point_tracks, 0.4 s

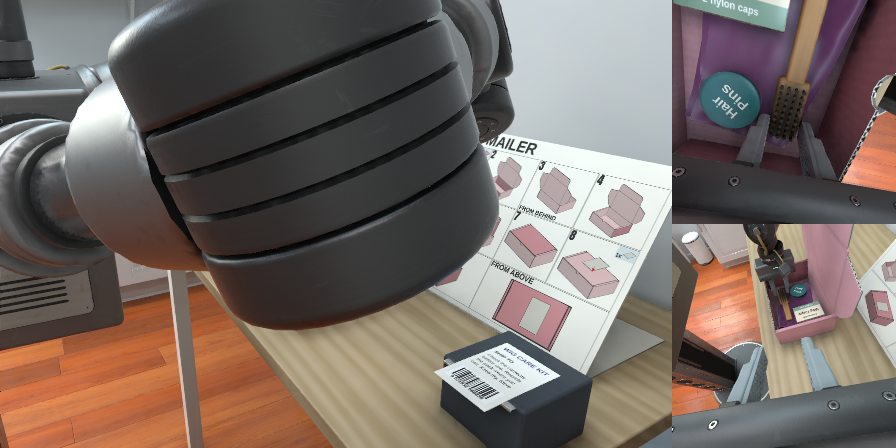R 32 -38 620, -35 34 87, 89 -15 42, 40. L -118 71 969, 0 94 33, -86 17 -48, 33. Base. Camera 425, 0 -94 -34
0: (410.5, 142.3, 0.515)
1: (339.4, 194.0, 0.607)
2: (383.7, 187.6, 0.632)
10: (268.2, 199.0, 0.929)
11: (257.8, 264.4, 0.957)
12: (284.1, 258.5, 0.982)
base: (0.000, 0.000, 0.000)

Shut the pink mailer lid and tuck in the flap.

0: (410.3, 142.1, 0.515)
1: (339.3, 193.9, 0.607)
2: (383.6, 187.5, 0.632)
10: (268.3, 184.6, 0.922)
11: (257.7, 250.8, 0.950)
12: (284.2, 245.3, 0.975)
